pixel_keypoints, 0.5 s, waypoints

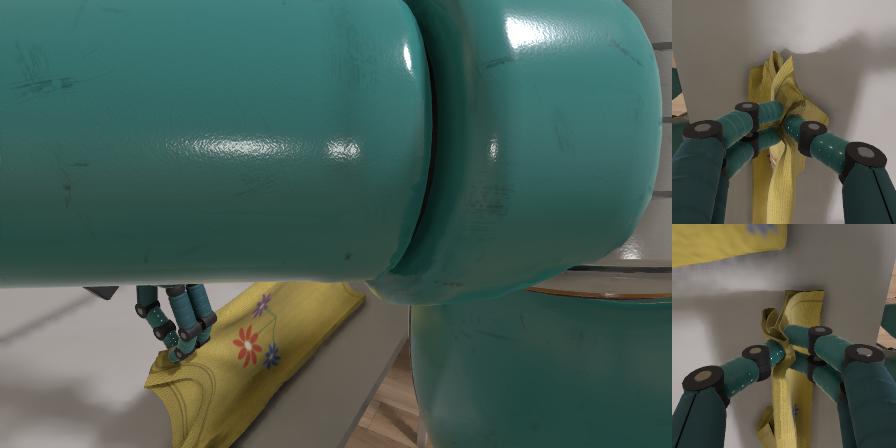R -6 18 779, 3 93 36, 88 15 -45, 0, tips 0 -7 143, 12 8 145, -12 7 145. L -186 141 476, 3 93 36, -88 -15 45, 0, tips 0 8 143, 12 -8 145, -12 -8 145. Base. Camera 1229, -1 -93 -37

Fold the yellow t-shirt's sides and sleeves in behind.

R506413479503504481512506480t500516491i500488494m500487494 L338526461350666465362674465t500483491i500512494m500513494 B500500500
